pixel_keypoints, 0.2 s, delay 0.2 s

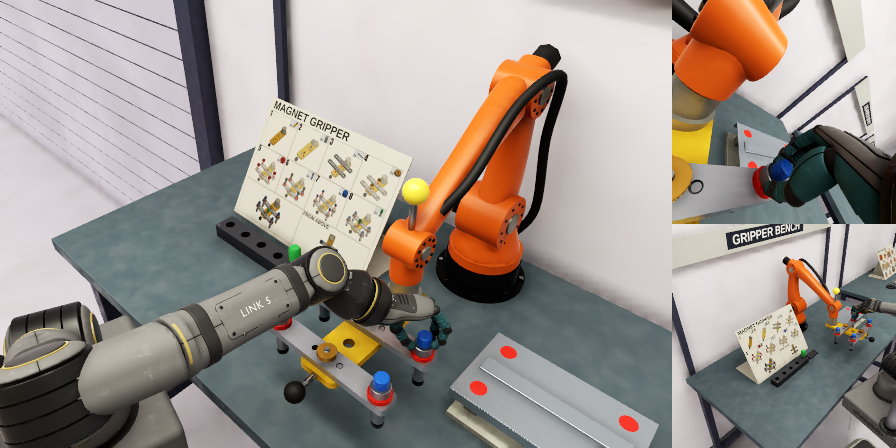R 128 170 781, 28 76 59, 95 -29 -9, 19, tips 12 21 104, 18 52 105, 3 53 106. Base. Camera 782, 1 -80 -60

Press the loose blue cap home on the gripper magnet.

R564591501578676500593668501t502517495i499491497m501492496 B500500500
